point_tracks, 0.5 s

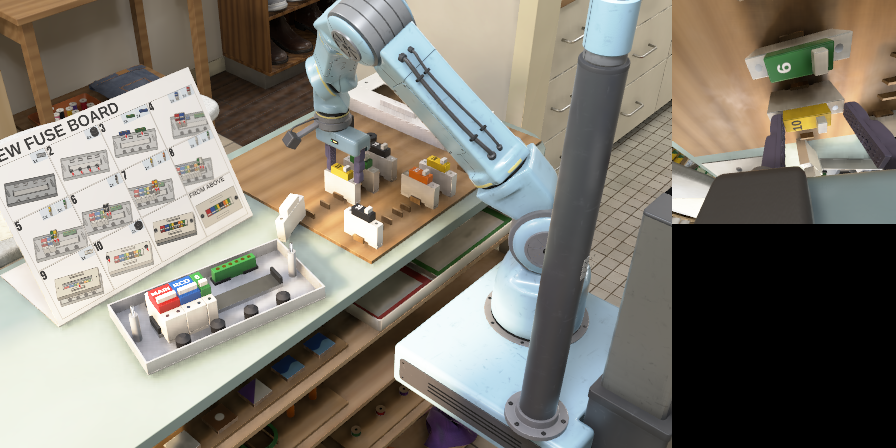R -5 -116 1634, 1 81 59, 73 40 -56, 60. Base. Camera 948, -1 -81 -59
0: (331.6, 107.8, 1.563)
1: (317.8, 155.6, 1.656)
2: (347.8, 170.4, 1.612)
base: (0.000, 0.000, 0.000)

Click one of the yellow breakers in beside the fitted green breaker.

0: (332.1, 109.2, 1.564)
1: (325.8, 160.6, 1.646)
2: (340.7, 167.9, 1.624)
